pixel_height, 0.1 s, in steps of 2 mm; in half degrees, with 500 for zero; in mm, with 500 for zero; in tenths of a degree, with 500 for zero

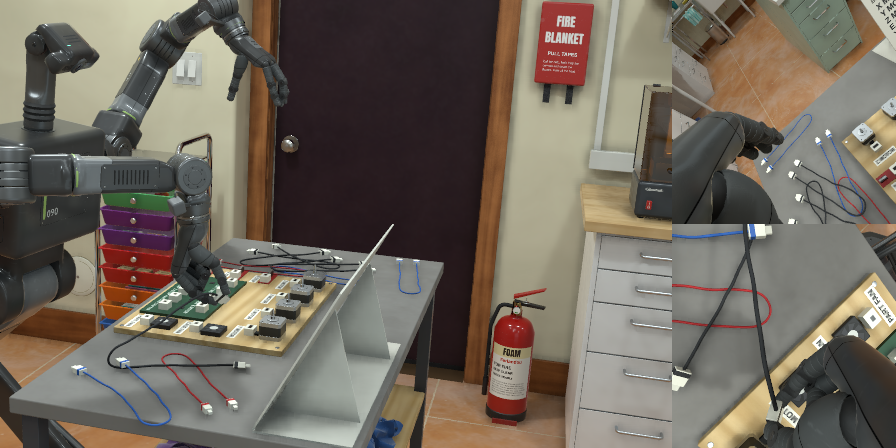R -184 533 1527, 69 72 -4, -72 69 7, 5, tips 15 34 124, 16 62 125, 7 45 62, -10 43 56, -22 42 51. L -170 236 2007, 0 100 0, -93 0 36, 96, tips 15 12 123, 21 -106 124, 4 -106 125, -13 -107 122, -28 -104 102. Base. Camera 1498, 1 25 97, 100 -5 0

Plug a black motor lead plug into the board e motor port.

R211285482475477504495t503521492i503478491r500500500l501500500 L254097631 B500500500
